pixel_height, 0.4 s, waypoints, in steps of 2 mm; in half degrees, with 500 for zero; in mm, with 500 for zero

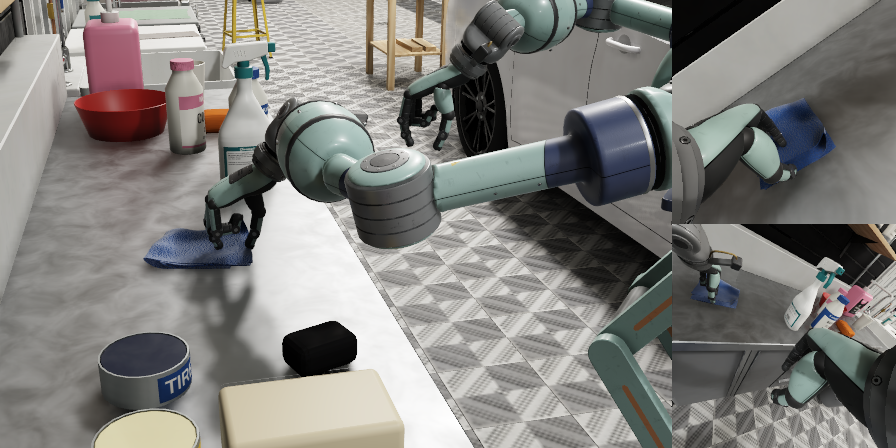R 145 394 1358, -5 100 -8, -91 -1 40, 19, tips 15 23 124, 15 71 125, 7 43 74, -10 40 66. L -160 502 1184, -3 100 9, 99 2 11, 19, tips 15 -24 124, 15 -71 125, 7 -44 74, -10 -40 66. Camera 1419, 0 37 93, 100 1 0

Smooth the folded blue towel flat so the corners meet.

R423140512500500500501t500500500i500500500m500499499r500500500 L237241458500500499491t500493500i500507500m500500500r500500500
